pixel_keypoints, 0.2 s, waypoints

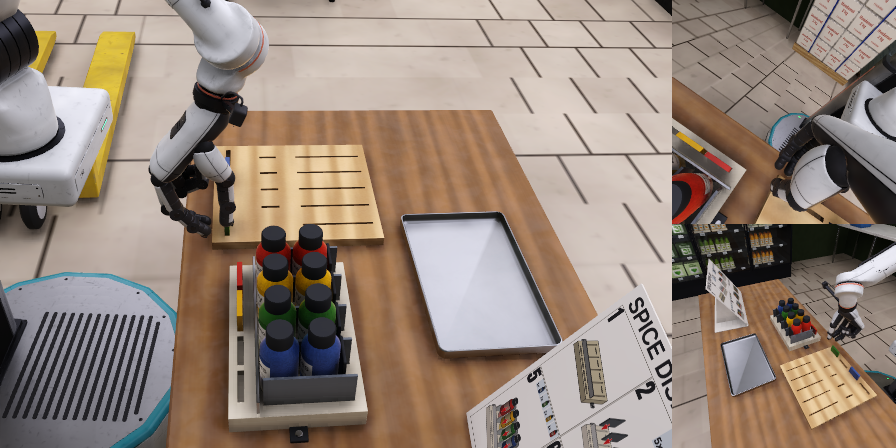R -195 -7 1108, 28 75 60, -95 31 6, 15, tips 23 48 177, 30 84 178, 6 85 178, -14 57 94, -30 55 85. Base. Camera 1644, 6 -76 -65

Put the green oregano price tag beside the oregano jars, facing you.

R347392517387476517368486517t500500501i500500500m500500500r500500499l500500500 B500500500
